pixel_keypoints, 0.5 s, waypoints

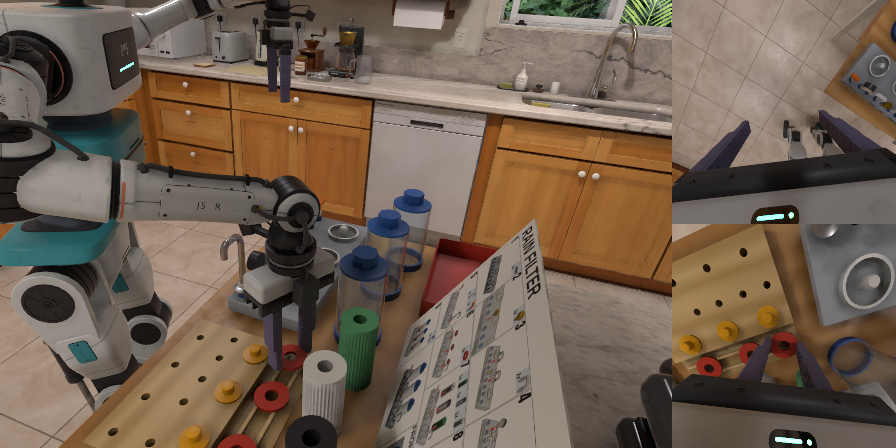R -72 202 672, -5 88 47, 74 -28 61, 47. L -158 -362 1172, -5 88 47, 35 46 -82, 128. Base. Camera 536, 5 -88 -47

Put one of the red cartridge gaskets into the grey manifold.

R472517584456618584482598571 L442233500 B500500500
